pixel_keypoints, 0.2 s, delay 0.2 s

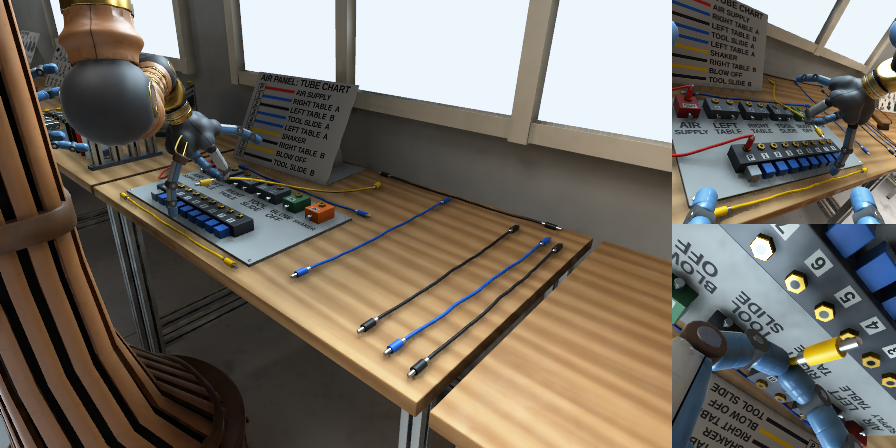R -283 -110 1151, 30 68 67, -71 -30 63, 0, tips 0 -8 165, 138 0 162, -2 9 165, -139 0 161. L -664 -279 1168, 98 -10 16, 4 -71 -70, 195, tips 0 110 179, 110 0 179, 0 -109 179, -109 0 179. Camera 505, 0 -90 -44

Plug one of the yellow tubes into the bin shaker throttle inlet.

R371355466394424464389421464t500513489i501500499m501480484r499500499 L179335500216269500247384500t500501500i500500500m500500500r499500500
